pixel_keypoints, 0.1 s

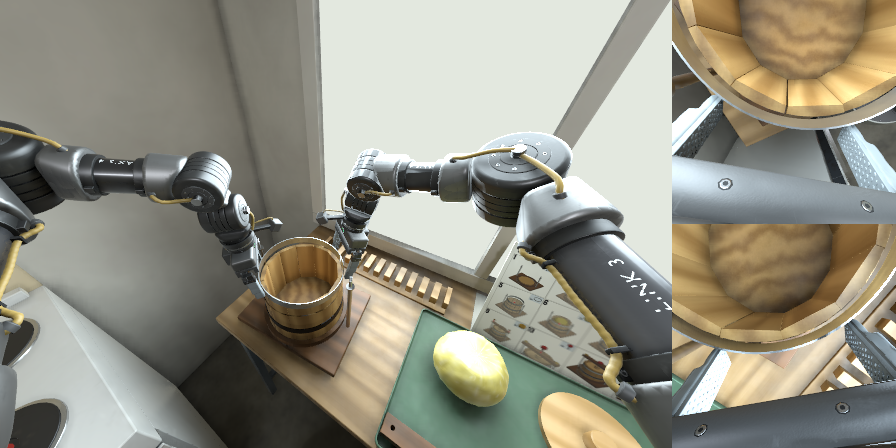R 17 100 646, -23 79 57, -29 -62 73, 107. L -202 132 583, 8 73 67, 30 63 -72, 107. Base. Camera 682, 0 -79 -62

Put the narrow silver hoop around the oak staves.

R513504504507576502494532494 L408526508427601507424548500 B500500500
